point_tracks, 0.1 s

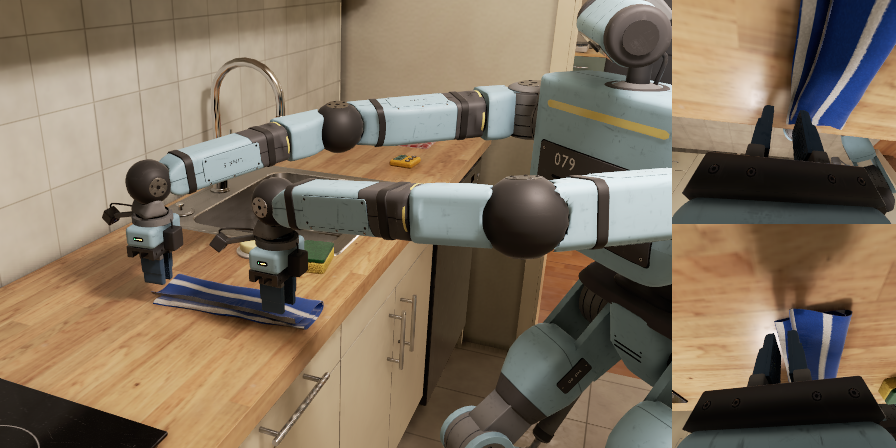R -319 90 1181, -1 93 37, 30 -35 89, 13. L -95 126 1093, -1 93 36, 42 -33 85, 27. Camera 1485, 1 -93 -37
0: (151.1, 210.4, 1.137)
1: (152.3, 276.9, 1.167)
2: (162.2, 269.3, 1.196)
10: (275.9, 232.1, 1.049)
11: (284.6, 293.2, 1.112)
12: (270.9, 305.2, 1.073)

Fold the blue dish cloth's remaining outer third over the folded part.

0: (162.4, 192.1, 1.145)
1: (156.7, 263.1, 1.157)
2: (179.1, 247.5, 1.221)
10: (288.9, 215.6, 1.045)
11: (302.3, 273.3, 1.125)
12: (277.5, 294.5, 1.052)
